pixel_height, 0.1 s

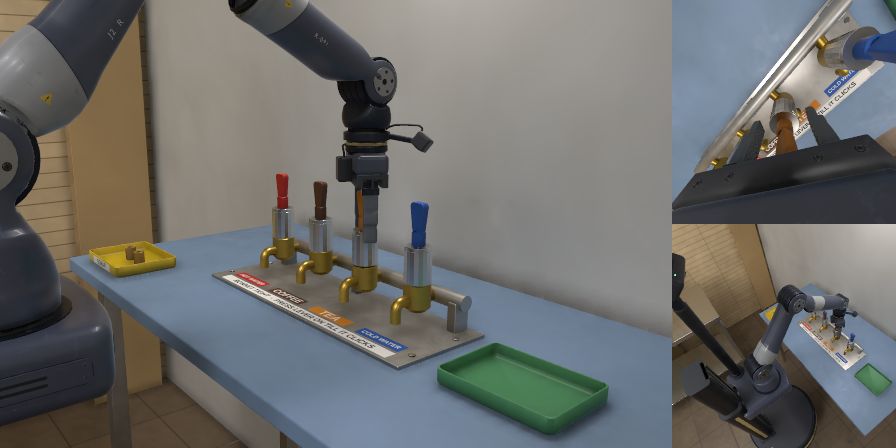R 46 229 964, 0 100 -1, 13 -1 -99, 62. Base. Camera 360, 0 22 97, 100 0 0

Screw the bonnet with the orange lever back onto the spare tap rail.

R364229130500474501460
